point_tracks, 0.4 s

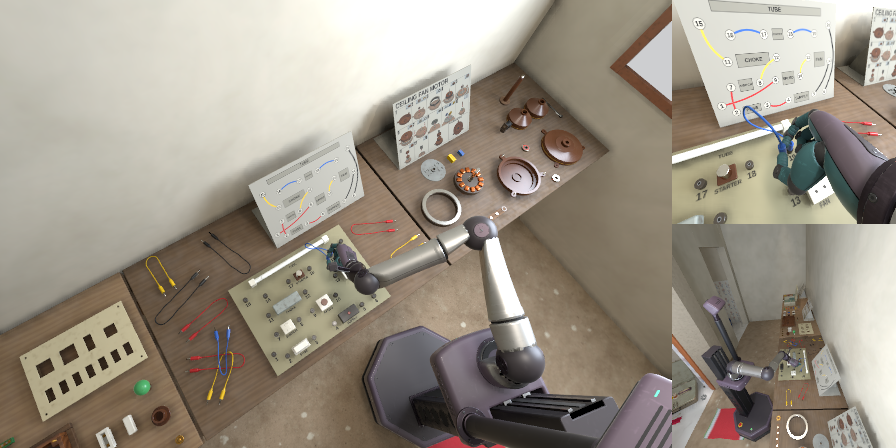R -28 124 1277, -58 29 76, 10 -90 42, 2, tips 18 33 107, 20 55 109, 6 45 63, -10 43 56, -22 42 51. Base. Camera 1323, 9 -40 -91
0: (347.6, 250.5, 1.185)
1: (326.6, 261.3, 1.272)
2: (327.3, 255.4, 1.281)
3: (0.018, 0.033, 0.107)
4: (0.020, 0.055, 0.109)
5: (0.006, 0.045, 0.063)
6: (-0.010, 0.043, 0.056)
7: (-0.022, 0.042, 0.051)
base: (0.000, 0.000, 0.000)

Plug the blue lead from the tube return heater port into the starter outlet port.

0: (336.1, 256.2, 1.203)
1: (311.2, 264.0, 1.278)
2: (312.1, 258.6, 1.287)
3: (0.017, 0.037, 0.105)
4: (0.020, 0.047, 0.104)
6: (-0.011, 0.043, 0.056)
7: (-0.022, 0.042, 0.052)
